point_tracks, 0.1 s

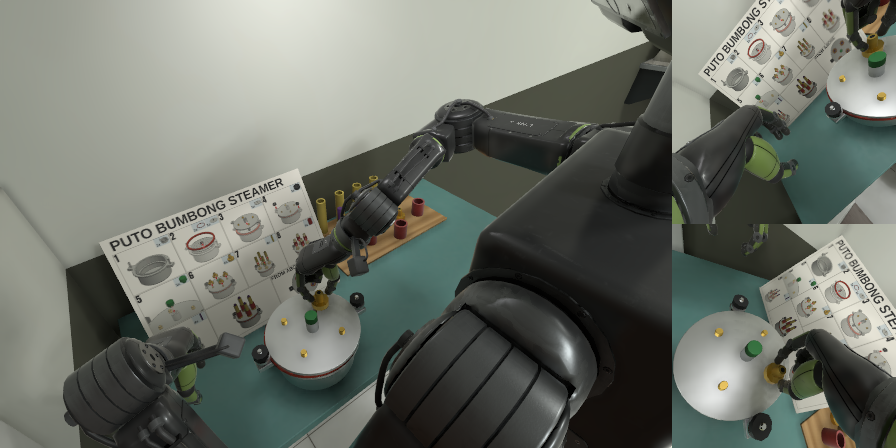R -33 138 680, 6 78 62, -99 -3 13, 7, tips 5 31 124, 26 63 125, 7 44 69, -10 42 62, -21 40 56. L -217 240 521, 5 78 62, 35 57 -75, 41, tips 15 -19 124, 23 -75 125, 6 -75 125, -10 -40 66, -22 -39 60. Base. Camera 1470, -6 -78 -62
0: (312.8, 248.0, 0.606)
1: (325.3, 292.2, 0.679)
2: (311.8, 291.5, 0.682)
3: (0.005, 0.031, 0.124)
4: (0.026, 0.063, 0.125)
5: (0.007, 0.044, 0.069)
6: (-0.010, 0.042, 0.062)
7: (-0.021, 0.040, 0.056)
10: (165.6, 333.3, 0.447)
11: (194.9, 397.2, 0.499)
12: (193.3, 361.4, 0.544)
13: (0.015, -0.019, 0.124)
14: (0.023, -0.075, 0.125)
15: (0.006, -0.075, 0.125)
16: (-0.010, -0.040, 0.066)
17: (-0.022, -0.039, 0.060)
base: (0.000, 0.000, 0.000)

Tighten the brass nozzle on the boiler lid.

0: (312.8, 248.0, 0.605)
1: (323.4, 292.2, 0.679)
2: (313.6, 291.6, 0.681)
3: (0.004, 0.039, 0.124)
4: (0.027, 0.056, 0.124)
5: (0.007, 0.044, 0.068)
7: (-0.021, 0.040, 0.055)
10: (165.7, 333.2, 0.447)
11: (194.9, 397.3, 0.498)
12: (193.3, 361.4, 0.544)
14: (0.023, -0.074, 0.125)
17: (-0.021, -0.039, 0.060)
